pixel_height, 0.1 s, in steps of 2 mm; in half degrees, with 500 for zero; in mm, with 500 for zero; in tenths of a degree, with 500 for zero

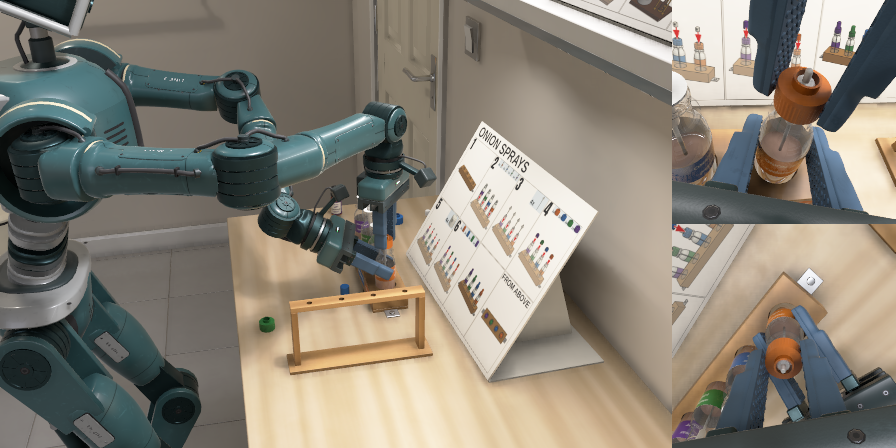R 60 598 1171, 0 100 0, -46 0 -89, 26. L 60 655 1170, 87 48 -7, -8 0 -100, 34. Base. Camera 1575, -2 44 90, 100 4 0

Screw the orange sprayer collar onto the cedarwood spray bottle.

R384237488500528500474 L384265460500500500466 B500500500
